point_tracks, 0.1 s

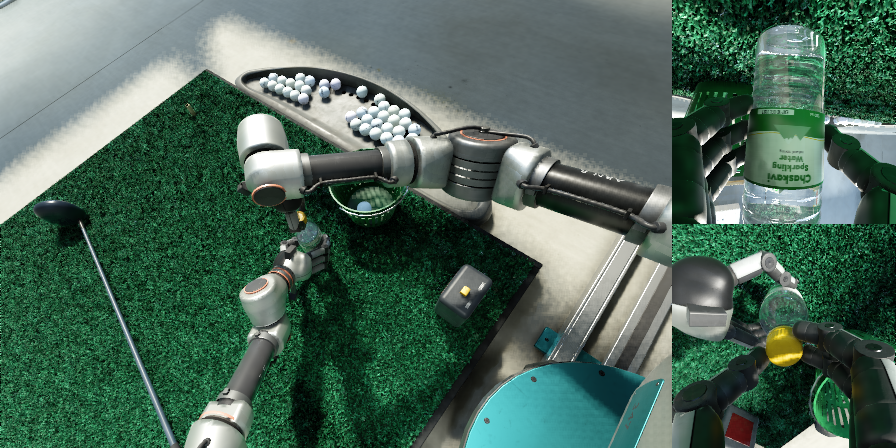R -79 -18 699, 16 46 87, -2 -88 47, 24, tips 0 -21 145, 23 16 145, 0 21 146, -23 78 145. L -62 50 818, 37 -44 82, -93 -22 29, 53, tips 0 38 144, 23 -32 146, 0 -33 146, -23 -30 146. Base. Camera 873, -17 -47 -87
0: (283.7, 184.7, 0.594)
1: (299.7, 223.9, 0.688)
2: (300.3, 206.7, 0.709)
3: (0.000, -0.021, 0.145)
4: (0.023, 0.016, 0.145)
5: (0.000, 0.021, 0.146)
6: (-0.023, 0.078, 0.145)
10: (289.1, 267.8, 0.719)
11: (298.9, 238.8, 0.828)
12: (324.2, 245.6, 0.807)
13: (0.000, 0.038, 0.144)
14: (0.023, -0.032, 0.146)
15: (0.000, -0.033, 0.146)
16: (-0.023, -0.030, 0.146)
base: (0.000, 0.000, 0.000)

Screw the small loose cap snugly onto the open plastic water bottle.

0: (283.8, 184.7, 0.594)
1: (298.9, 221.2, 0.692)
2: (301.5, 209.3, 0.705)
3: (0.000, -0.020, 0.145)
4: (0.023, 0.015, 0.145)
5: (0.000, 0.021, 0.147)
10: (289.2, 268.2, 0.720)
11: (301.4, 239.7, 0.827)
12: (321.6, 245.1, 0.810)
13: (0.000, 0.003, 0.133)
14: (0.023, -0.011, 0.141)
15: (0.000, -0.013, 0.141)
16: (-0.023, -0.010, 0.141)
